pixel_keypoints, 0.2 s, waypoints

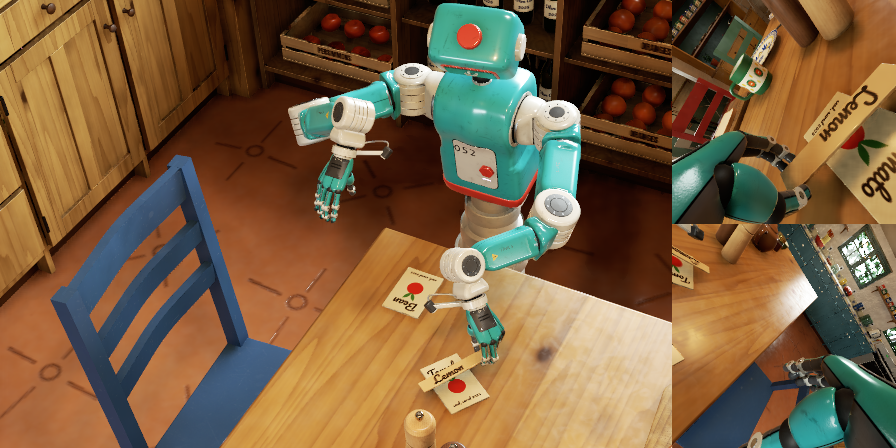R 10 -34 1991, 8 72 69, -50 62 -60, 63, tips 10 -8 81, 14 69 82, 3 70 83, -8 70 80, -19 69 68. L 247 222 1903, 8 73 68, -44 -59 68, 18, tips 10 -17 82, 16 -45 82, 4 -45 82, -6 -26 38, -14 -26 34. Camera 1528, -8 -73 -68

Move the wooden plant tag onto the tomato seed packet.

R500393500516449500493492500 L644621501640686498647699503t501487496i499506499m501505498r500500500l500500500
